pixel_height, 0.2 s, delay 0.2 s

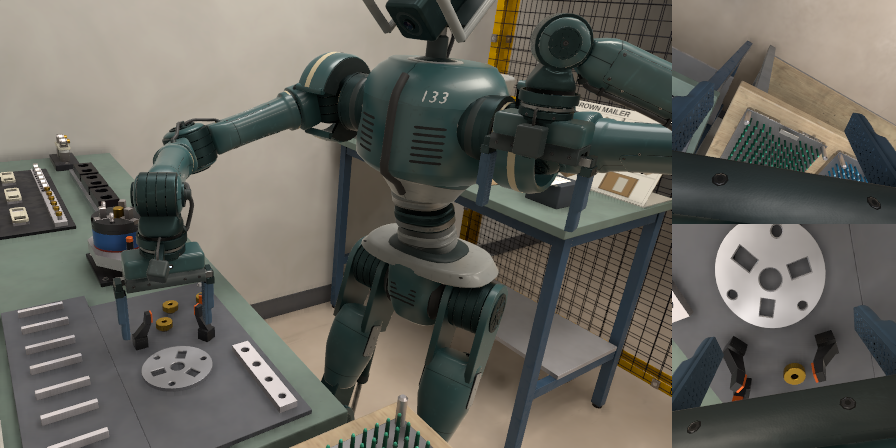R -229 470 714, 0 100 1, -90 0 -44, 110. L 264 234 668, 0 100 0, 77 0 -64, 110. Base. Camera 536, 2 38 93, 100 -6 0

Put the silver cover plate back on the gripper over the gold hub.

R175352030499485501500 L525207302500500500500 B500500500
